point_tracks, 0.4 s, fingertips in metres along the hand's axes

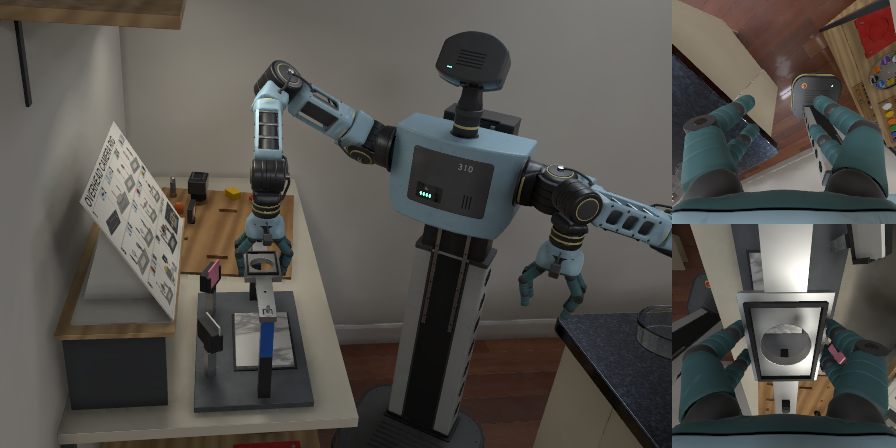R -163 93 1421, -10 88 47, -98 -1 -19, 72, tips 19 -43 131, 19 46 131, -19 46 131, -19 -43 131. L 417 154 1260, -9 88 46, -89 -28 37, 60, tips 19 38 131, 19 -38 131, -19 -37 131, -19 38 131. Base. Camera 978, 9 -88 -46
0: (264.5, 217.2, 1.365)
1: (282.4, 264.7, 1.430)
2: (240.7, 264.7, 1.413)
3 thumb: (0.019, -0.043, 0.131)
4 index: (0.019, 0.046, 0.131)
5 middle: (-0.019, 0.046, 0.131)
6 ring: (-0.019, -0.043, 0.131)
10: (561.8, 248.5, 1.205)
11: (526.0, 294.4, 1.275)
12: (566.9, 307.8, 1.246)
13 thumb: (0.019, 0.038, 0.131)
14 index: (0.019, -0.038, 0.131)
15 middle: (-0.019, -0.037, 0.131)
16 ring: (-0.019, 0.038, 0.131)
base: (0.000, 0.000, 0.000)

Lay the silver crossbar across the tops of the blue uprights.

0: (264.5, 217.8, 1.366)
1: (283.9, 265.2, 1.432)
2: (239.1, 265.2, 1.413)
3 thumb: (0.019, -0.047, 0.131)
4 index: (0.019, 0.051, 0.131)
5 middle: (-0.019, 0.051, 0.131)
6 ring: (-0.019, -0.048, 0.131)
10: (561.6, 248.5, 1.205)
11: (525.9, 294.5, 1.275)
12: (566.9, 307.9, 1.245)
13 thumb: (0.019, 0.039, 0.131)
14 index: (0.019, -0.037, 0.131)
15 middle: (-0.019, -0.038, 0.131)
